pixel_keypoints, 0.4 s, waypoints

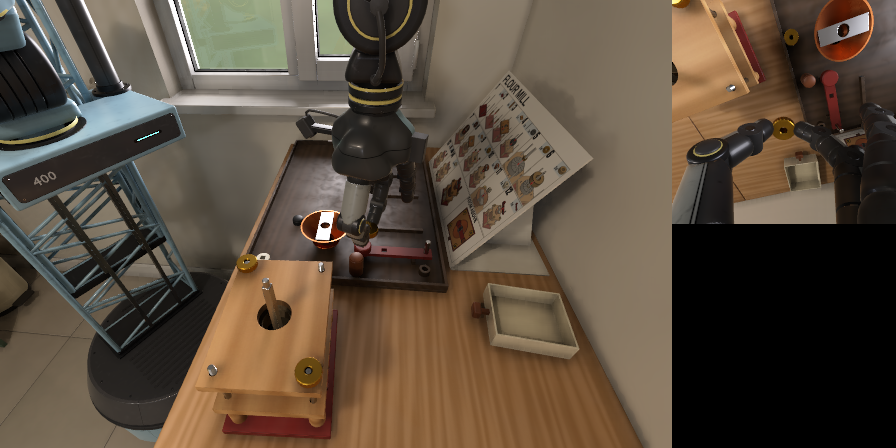R 48 -2 481, 2 75 66, 46 -59 66, 24, tips 0 -25 176, 30 98 176, 0 22 178, -30 98 175. Camera 1364, -3 -75 -66

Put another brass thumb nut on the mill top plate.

R502390443504513459503492447t500510497i500500500m500487496r500500500
